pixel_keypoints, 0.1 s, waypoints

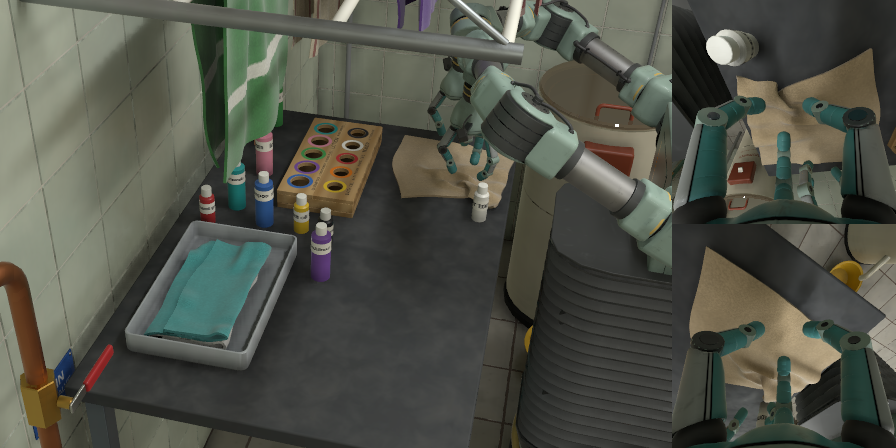R 258 -194 1983, -3 82 57, 97 16 -18, 50, tips 0 -33 146, 28 16 147, -28 16 147. L 262 -113 1844, -3 82 57, -99 4 -11, 48, tips 0 33 146, 28 -16 146, -27 -16 146. Base. Camera 1027, 3 -82 -57

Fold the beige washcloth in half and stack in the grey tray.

R625285500603358500639365499t500500500i500501500m499501500 L625325499600406500638407498i499501500m500500500 B500500500
